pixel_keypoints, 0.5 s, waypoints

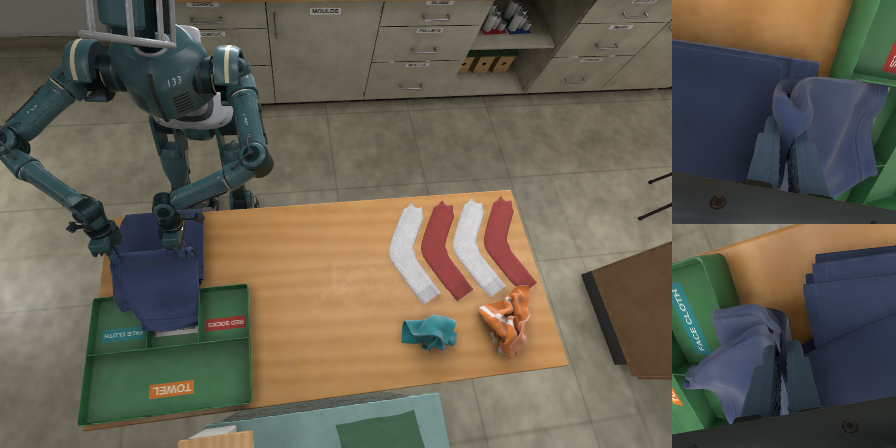R -714 111 1205, -3 70 71, -14 -71 69, 7. L -509 94 1231, -3 71 70, 14 70 -70, 8. Base. Camera 1323, 8 -38 -92

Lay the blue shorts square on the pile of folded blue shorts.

R281457599291505577292501573 L347449603352497576354494572 B500500500
